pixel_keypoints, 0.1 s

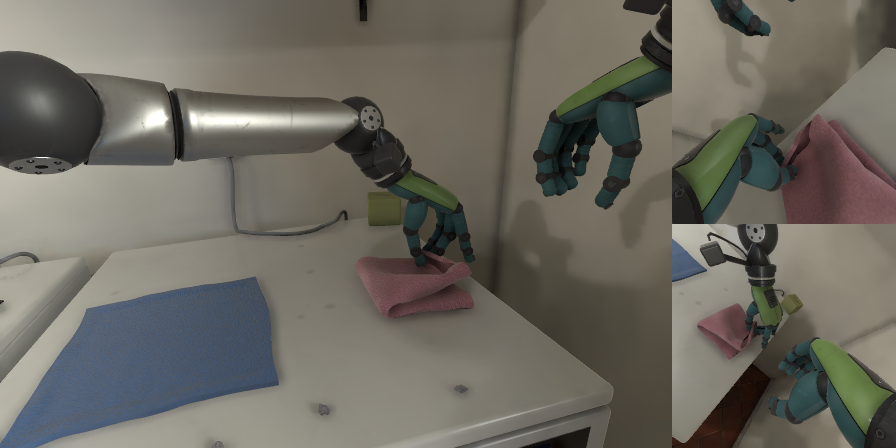R 265 -38 401, 5 94 33, -37 -29 88, 42, tips 15 18 124, 21 76 125, 4 75 125, -13 76 122, -27 78 109. L 143 48 545, 6 93 36, -99 9 -7, 29, tips 15 -30 125, 21 -102 125, 4 -47 126, -12 -47 122, -28 -90 109. Camera 269, -6 -94 -33

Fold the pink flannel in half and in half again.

R759271500766456505716440495t500500500i500500499m500499500r500500500l499499500 L597428500580548500609544499t500495500i500498500m500500500r500500500l500500500
